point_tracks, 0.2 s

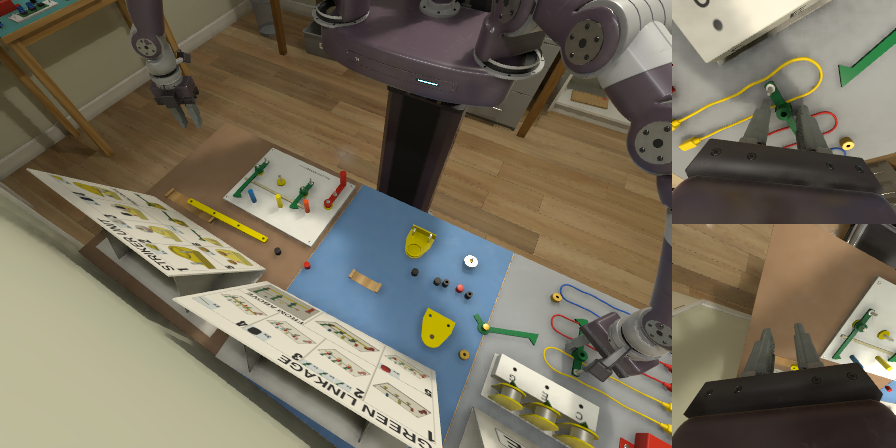R -399 -281 884, 3 53 85, 100 -1 -3, 30. L 501 265 652, 3 53 84, -38 -78 51, 37. Base. Camera 727, -3 -53 -85
0: (169.5, 81.1, 0.782)
1: (180.9, 120.9, 0.884)
2: (198.9, 120.5, 0.883)
10: (625.7, 340.3, 0.550)
11: (571.9, 340.3, 0.666)
12: (593.3, 367.7, 0.637)
base: (0.000, 0.000, 0.000)

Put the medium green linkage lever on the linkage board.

0: (169.5, 81.1, 0.782)
1: (181.0, 120.9, 0.884)
2: (199.0, 120.5, 0.883)
10: (625.5, 340.0, 0.550)
11: (578.5, 348.6, 0.657)
12: (586.0, 358.3, 0.647)
